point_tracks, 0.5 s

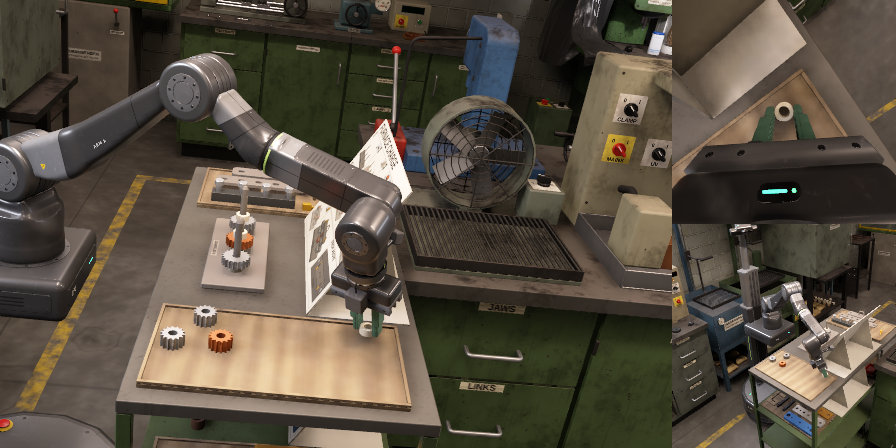R 55 176 1350, 5 75 66, 86 31 -41, 27. Base. Camera 737, 13 -90 -41
0: (364.9, 275.7, 1.270)
1: (354.8, 319.1, 1.359)
2: (378.3, 328.7, 1.340)
base: (0.000, 0.000, 0.000)

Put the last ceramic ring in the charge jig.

0: (350.0, 247.5, 1.254)
1: (344.5, 294.3, 1.341)
2: (363.3, 302.7, 1.323)
